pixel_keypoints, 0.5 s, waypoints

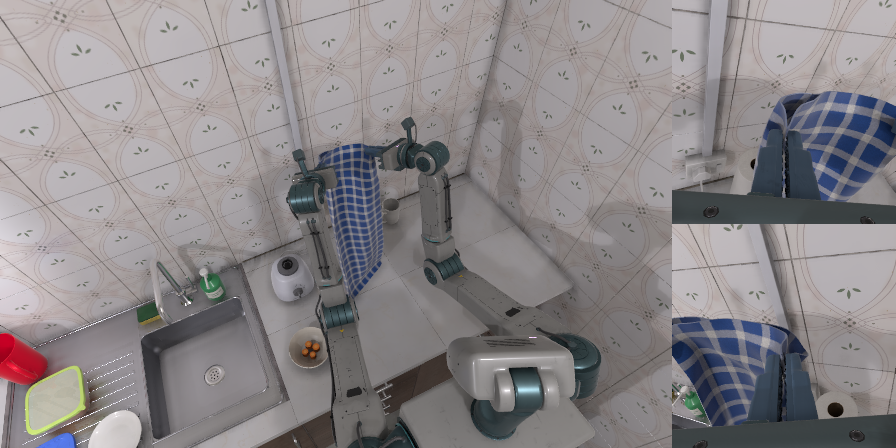R 100 -214 1129, -68 -23 69, 69 -50 52, 3. L -39 -159 1100, 15 -47 87, 96 -16 -25, 2. Camera 2236, -8 -63 -77

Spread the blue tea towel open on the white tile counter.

R562360468527354471531352467 L472401467484378469473381470
